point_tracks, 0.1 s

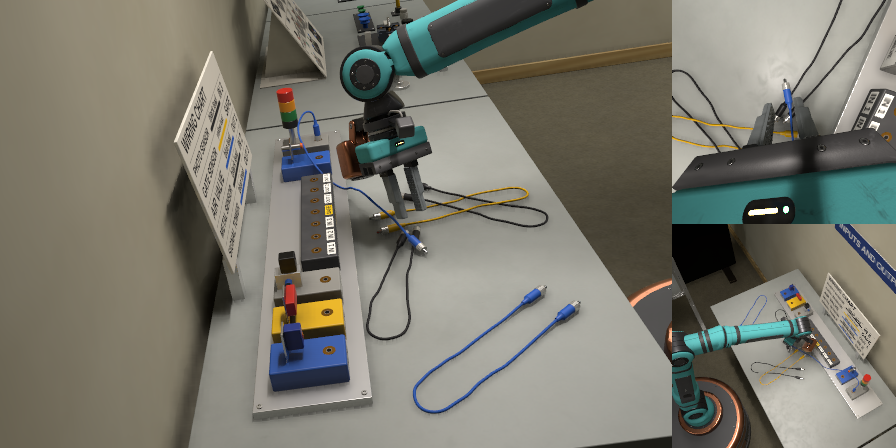R 120 -27 1121, 30 94 18, -84 35 -42, 28. Camera 627, -14 -85 -50
0: (388.2, 135.5, 1.100)
1: (420.8, 201.6, 1.131)
2: (397.3, 211.5, 1.111)

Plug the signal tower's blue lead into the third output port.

0: (389.4, 152.9, 1.103)
1: (423.0, 217.6, 1.135)
2: (399.3, 228.3, 1.116)
